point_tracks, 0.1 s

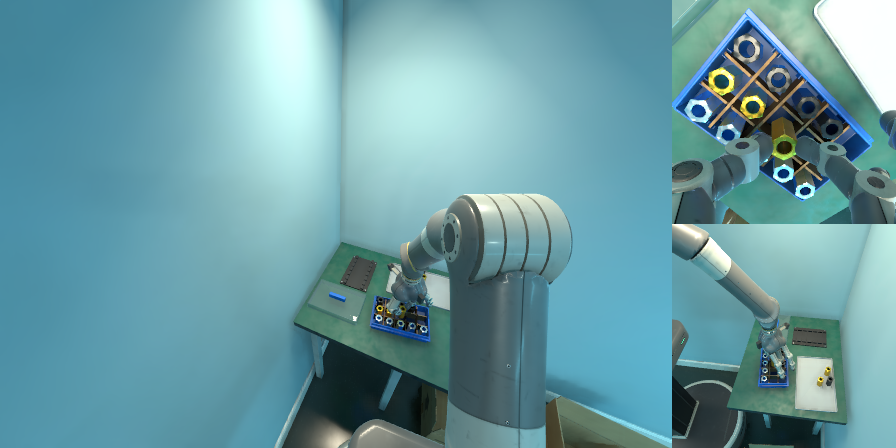R 247 307 823, 6 77 63, 90 -31 31, 18, tips 0 -22 176, 30 94 176, 0 20 178, -30 95 176. Base. Camera 1637, 0 -79 -62
0: (407.1, 287.4, 0.747)
1: (398.0, 308.9, 0.817)
2: (406.4, 304.5, 0.829)
3: (0.000, -0.022, 0.176)
4: (0.030, 0.094, 0.176)
5: (0.000, 0.020, 0.178)
6: (-0.030, 0.095, 0.176)
base: (0.000, 0.000, 0.000)

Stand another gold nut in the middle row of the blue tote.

0: (406.0, 291.1, 0.758)
1: (398.7, 311.1, 0.830)
2: (403.9, 308.4, 0.837)
3: (0.000, -0.009, 0.171)
5: (0.000, 0.001, 0.170)
